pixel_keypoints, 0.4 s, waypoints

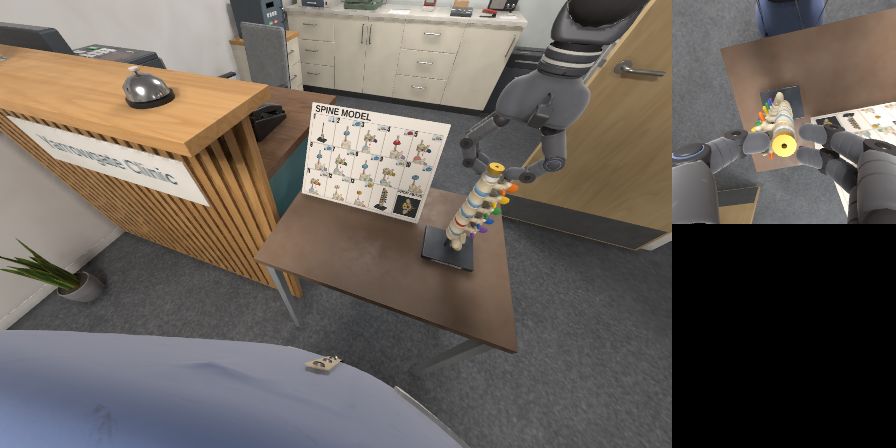R 321 -105 456, 1 64 77, -81 -44 38, 32, tips 0 -28 159, 15 26 160, -15 26 160. Base. Camera 575, 0 -63 -78

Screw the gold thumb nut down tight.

R695332504669420530643423477t500500500i500500500m500500500 B500500500
